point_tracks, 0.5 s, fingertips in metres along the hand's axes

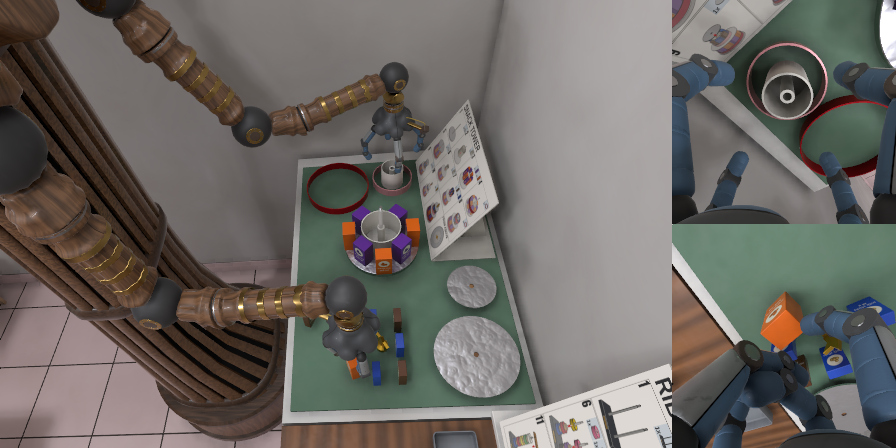R 45 311 1097, 9 60 79, 94 -32 14, 0, tips 0 20 148, 37 0 179, 0 -24 107, -38 0 179. L 186 -237 1474, 9 60 80, 13 79 -60, 136, tips 0 78 178, 78 0 179, 0 -78 179, -78 0 179. Base. Camera 1195, -9 -60 -79
0: (350.6, 330.5, 1.001)
1: (349.8, 352.3, 1.095)
2: (357.5, 349.3, 1.098)
3 thumb: (0.000, 0.020, 0.148)
4 index: (0.037, 0.000, 0.179)
5 middle: (0.000, -0.024, 0.107)
6 ring: (-0.038, 0.000, 0.179)
10: (392.2, 122.0, 1.378)
11: (396.9, 167.5, 1.427)
12: (387.0, 134.5, 1.521)
13 thumb: (0.000, 0.078, 0.178)
14 index: (0.078, 0.000, 0.179)
15 middle: (0.000, -0.078, 0.179)
16 ring: (-0.078, 0.000, 0.179)
base: (0.000, 0.000, 0.000)

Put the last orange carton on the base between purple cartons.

0: (351.2, 333.4, 1.015)
1: (350.4, 354.6, 1.109)
2: (358.0, 351.7, 1.112)
3 thumb: (0.000, 0.028, 0.139)
5 middle: (0.000, -0.026, 0.112)
6 ring: (-0.037, 0.000, 0.179)
10: (392.1, 121.9, 1.378)
11: (396.8, 167.4, 1.427)
12: (387.0, 134.4, 1.521)
